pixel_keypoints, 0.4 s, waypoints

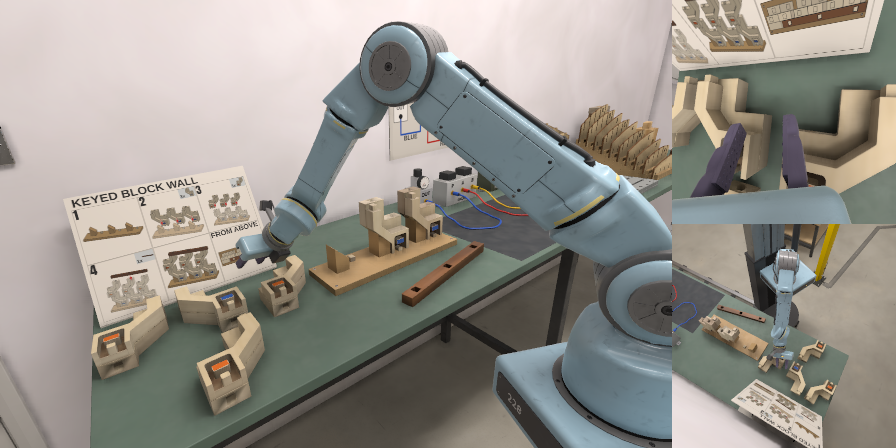R -178 80 805, -57 55 62, 68 -11 73, 40. Camera 455, -8 -93 -37

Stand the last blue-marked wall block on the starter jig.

R345533420341595447367583426
